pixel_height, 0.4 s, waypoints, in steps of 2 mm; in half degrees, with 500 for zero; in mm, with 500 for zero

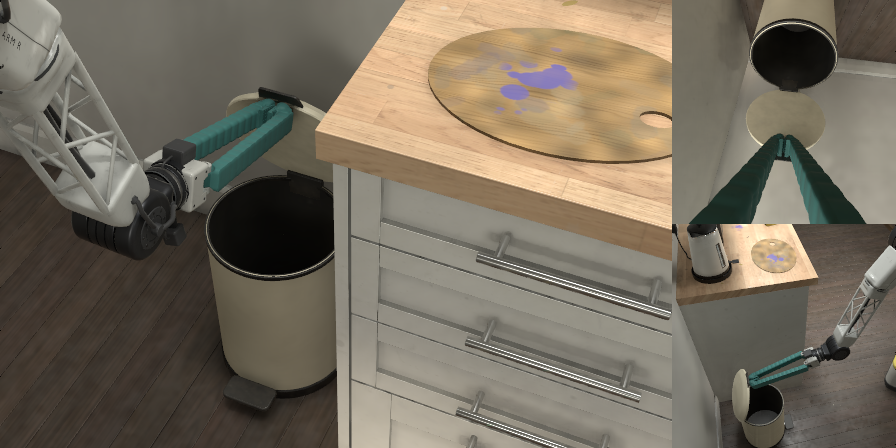R -115 993 1203, 38 34 86, -91 0 41, 0. Camera 1564, -1 72 70, 100 1 0

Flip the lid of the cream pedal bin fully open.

R279099290499500501501
